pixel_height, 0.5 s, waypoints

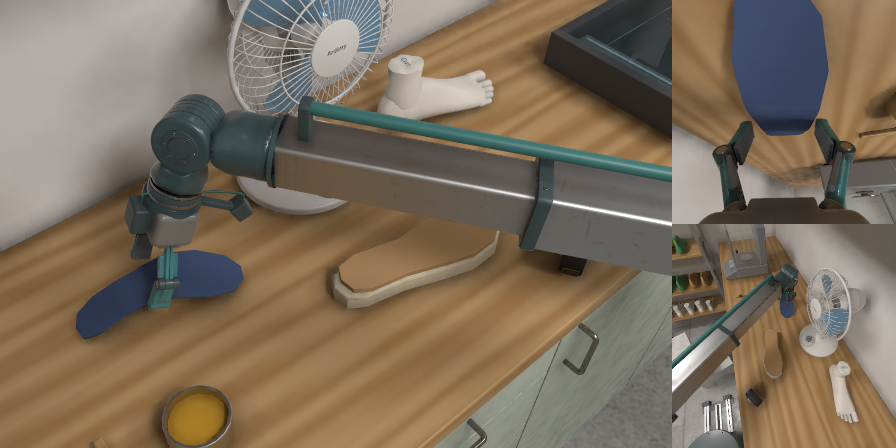R -236 754 591, -34 93 -16, 42 0 -91, 76. Base. Camera 811, 0 74 67, 100 -1 0

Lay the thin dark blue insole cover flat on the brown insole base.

R211219148500498500495 B500500500
